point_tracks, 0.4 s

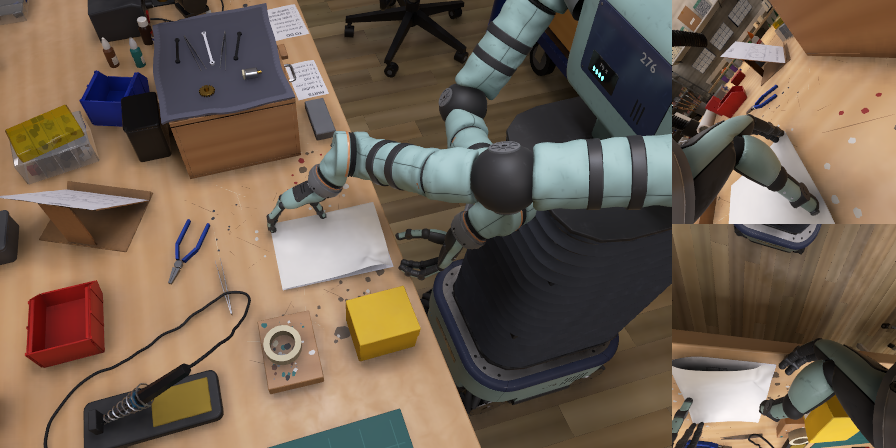R 123 48 940, -94 -1 35, 18 85 49, 48, tips 13 10 105, 18 69 105, 4 70 105. L -74 -9 1020, -1 57 82, 97 -19 14, 81, tips 12 10 103, 18 -89 104, 3 -90 106. Camera 1602, -1 -56 -83
0: (471.8, 251.5, 0.897)
1: (401.0, 233.9, 0.923)
2: (405.4, 264.9, 0.956)
3: (0.013, 0.010, 0.105)
4: (0.018, 0.069, 0.105)
5: (0.004, 0.070, 0.105)
10: (293.4, 179.1, 0.921)
11: (322.1, 213.5, 1.027)
12: (271.5, 223.2, 1.013)
13: (0.012, 0.010, 0.103)
14: (0.018, -0.089, 0.104)
15: (0.003, -0.090, 0.106)

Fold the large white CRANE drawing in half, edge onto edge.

0: (477.8, 237.5, 0.910)
1: (408.0, 221.8, 0.941)
2: (411.6, 255.9, 0.961)
10: (306.3, 171.4, 0.919)
11: (334.3, 207.1, 1.024)
12: (283.5, 215.9, 1.012)
